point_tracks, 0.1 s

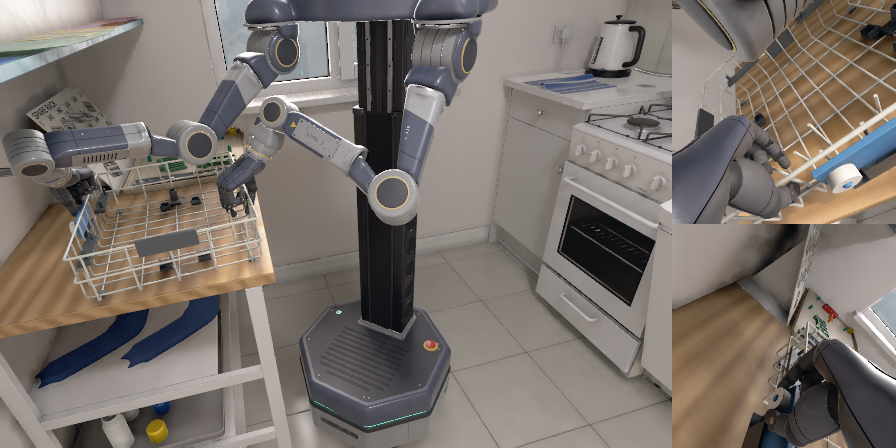R -591 -34 954, 6 76 65, -32 -60 73, 12, tips 17 27 124, 16 64 125, 7 45 62, -10 43 56, -22 42 51. L -218 -32 946, 5 86 50, 95 -20 26, 7, tips 15 -32 124, 15 -64 125, 6 -43 75, -10 -40 66, -21 -39 59. Base. Camera 1328, -6 -86 -50
0: (54.1, 164.3, 0.876)
1: (78.9, 212.5, 0.942)
2: (80.8, 204.4, 0.966)
3: (0.017, 0.027, 0.124)
4: (0.016, 0.064, 0.125)
5: (0.007, 0.045, 0.062)
6: (-0.010, 0.043, 0.056)
7: (-0.022, 0.042, 0.051)
10: (230.8, 160.0, 0.886)
11: (245.8, 208.1, 0.949)
12: (234.1, 210.4, 0.942)
13: (0.015, -0.032, 0.124)
14: (0.015, -0.064, 0.125)
15: (0.006, -0.043, 0.075)
16: (-0.010, -0.040, 0.066)
17: (-0.021, -0.039, 0.059)
base: (0.000, 0.000, 0.000)

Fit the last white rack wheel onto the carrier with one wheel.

0: (52.1, 164.6, 0.875)
1: (77.6, 211.3, 0.946)
2: (78.8, 206.3, 0.960)
3: (0.017, 0.040, 0.121)
4: (0.017, 0.053, 0.122)
5: (0.006, 0.045, 0.062)
7: (-0.021, 0.041, 0.052)
10: (230.0, 159.4, 0.885)
11: (244.4, 207.7, 0.948)
12: (235.0, 209.6, 0.942)
13: (0.016, -0.037, 0.123)
15: (0.006, -0.044, 0.075)
16: (-0.010, -0.041, 0.066)
